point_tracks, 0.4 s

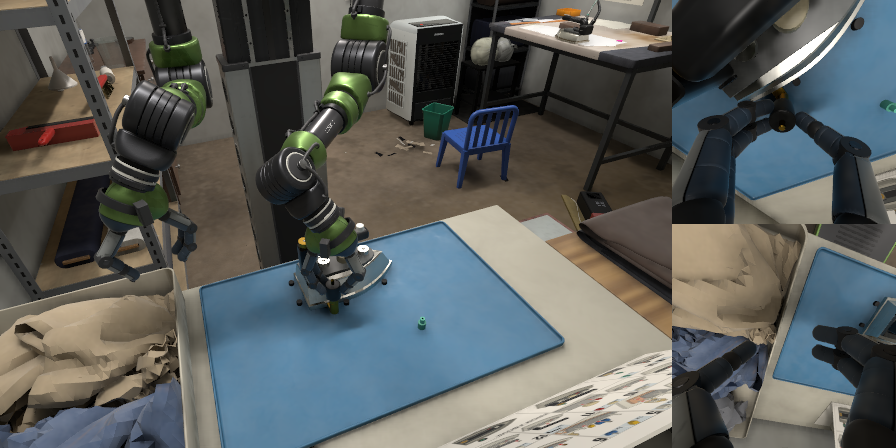R -283 65 647, 4 81 58, 73 -42 53, 58, tips 0 -38 136, 12 37 137, -12 37 137. L -4 115 760, 3 81 59, 96 14 -24, 22, tips 0 20 144, 12 -19 146, -12 -19 146. Base. Camera 1419, -4 -81 -59
0: (132.0, 200.2, 0.577)
1: (132.5, 275.9, 0.626)
2: (179.8, 252.8, 0.667)
3: (0.000, -0.038, 0.136)
4: (0.012, 0.037, 0.137)
5: (-0.012, 0.037, 0.137)
10: (330.1, 233.5, 0.689)
11: (343.5, 286.5, 0.755)
12: (322.0, 282.6, 0.765)
13: (0.000, 0.020, 0.144)
14: (0.012, -0.019, 0.146)
15: (-0.012, -0.019, 0.146)
base: (0.000, 0.000, 0.000)

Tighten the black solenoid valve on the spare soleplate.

0: (132.0, 200.2, 0.577)
1: (132.5, 275.9, 0.626)
2: (180.0, 252.7, 0.667)
10: (330.8, 226.8, 0.680)
11: (345.2, 281.2, 0.745)
12: (321.8, 276.9, 0.756)
13: (0.000, 0.021, 0.144)
14: (0.012, -0.021, 0.146)
15: (-0.012, -0.021, 0.146)
